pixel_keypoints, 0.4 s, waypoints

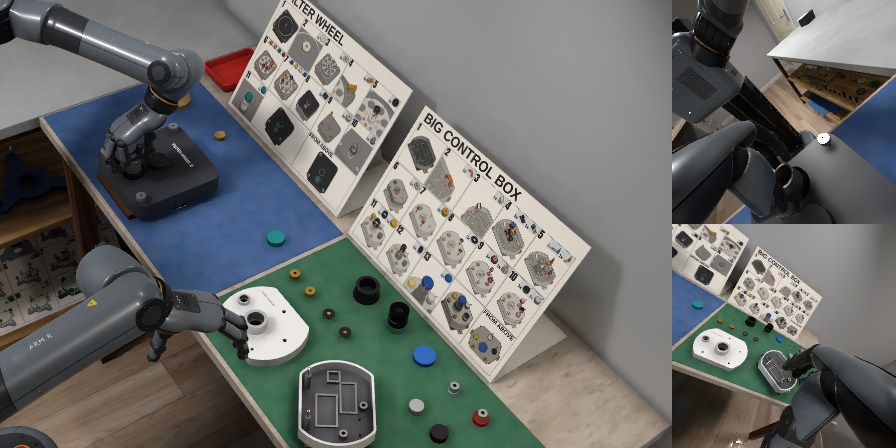R -202 173 1333, -8 70 71, 93 -20 30, 96, tips 17 -13 122, 29 106 123, 6 107 125, -18 107 121. L -397 -127 1812, -8 69 72, 85 -33 41, 43, tips 17 -17 124, 26 -76 125, 6 -76 124, -13 -40 66. Base. Camera 2180, 8 -70 -71

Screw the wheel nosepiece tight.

R357596499 L292329500303385506290418494t500500500i500500500m500500500r500500500 B500500500
